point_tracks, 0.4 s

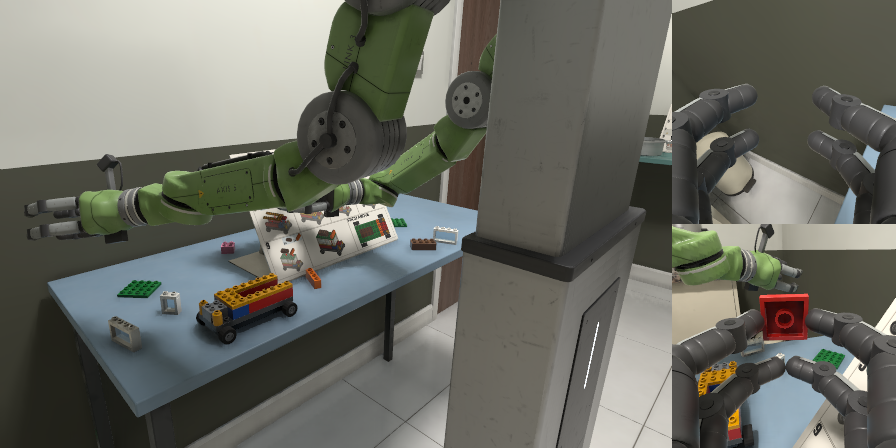R -112 -55 875, -88 10 -47, -48 -28 83, 27, tips 19 -20 146, 18 22 146, -18 9 142, -18 -7 142. L -468 0 701, -97 16 18, 19 2 98, 37, tips 18 27 146, 18 -27 146, -18 -27 146, -18 27 146. Base. Camera 413, 0 -95 -31
0: (331.9, 191.9, 0.931)
1: (284.5, 198.4, 0.856)
2: (276.0, 193.3, 0.894)
3: (0.019, -0.020, 0.146)
4: (0.018, 0.022, 0.146)
5: (-0.018, 0.009, 0.142)
6: (-0.018, -0.007, 0.142)
10: (112.8, 210.8, 0.679)
11: (62.6, 223.5, 0.729)
12: (33.0, 222.6, 0.673)
13: (0.018, 0.027, 0.146)
14: (0.018, -0.027, 0.146)
15: (-0.018, -0.027, 0.146)
16: (-0.018, 0.027, 0.146)
base: (0.000, 0.000, 0.000)

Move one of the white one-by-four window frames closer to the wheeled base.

0: (331.9, 191.9, 0.931)
1: (283.1, 197.6, 0.862)
2: (277.2, 194.1, 0.888)
3: (0.019, -0.012, 0.144)
4: (0.018, 0.008, 0.142)
10: (125.6, 219.8, 0.717)
11: (109.8, 233.8, 0.811)
12: (77.0, 233.0, 0.766)
14: (0.018, -0.026, 0.146)
15: (-0.018, -0.028, 0.146)
